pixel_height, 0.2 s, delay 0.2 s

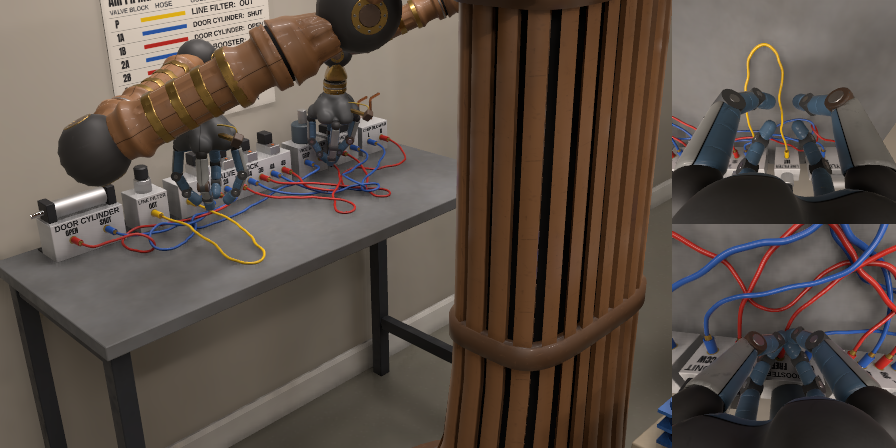R -41 714 2087, -8 99 7, -99 -7 -10, 0, tips 0 -3 178, 10 5 180, 0 12 177, -13 -3 175. L -282 626 1612, 0 100 0, -4 0 -100, 42, tips 0 31 179, 30 0 179, 0 -31 179, -31 0 179. Base. Camera 766, -2 40 92, 100 4 0

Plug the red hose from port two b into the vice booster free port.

R328155053501501502500t500526481i457495465m501467474r530503477 L211196139500500500500t500500500i500500500m500499501r500500500 B500500500
